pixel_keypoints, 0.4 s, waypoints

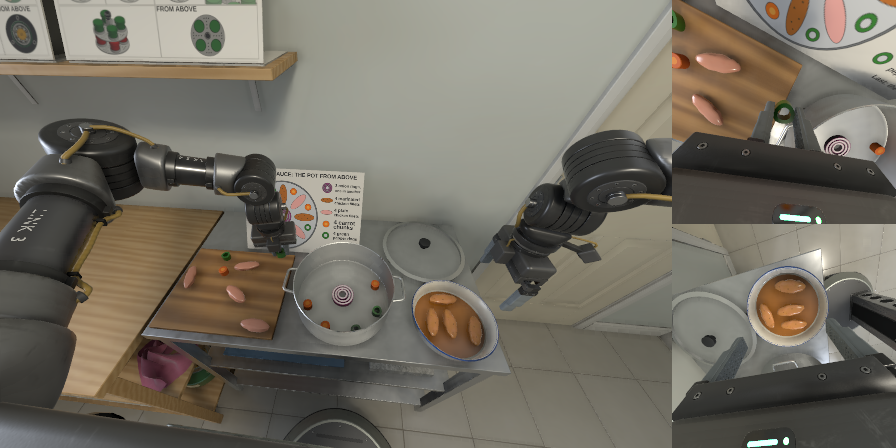R 358 126 500, 0 72 70, -12 69 -71, 110. L -168 82 680, -3 57 82, 99 -8 9, 27. Base. Camera 665, 0 -72 -70

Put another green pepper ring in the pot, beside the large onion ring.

R690530500 L481498517488530516476533513 B500500500
